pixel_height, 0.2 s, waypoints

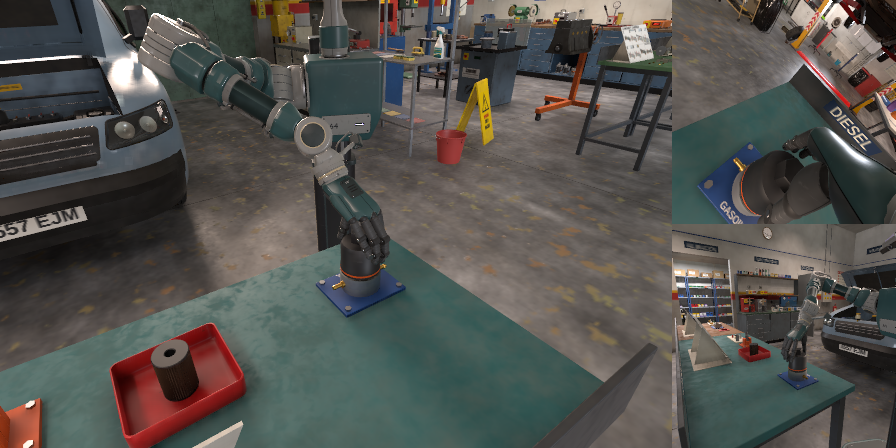R 37 419 651, -1 100 0, 74 1 -68, 93, tips 15 -6 125, 21 99 126, 4 105 125, -13 102 122, -28 102 104. Base. Camera 531, -2 50 87, 100 3 0

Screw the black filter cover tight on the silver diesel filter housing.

R360242112500476500499t500500500i500503499m500498500r500500500l500499501 B500500500
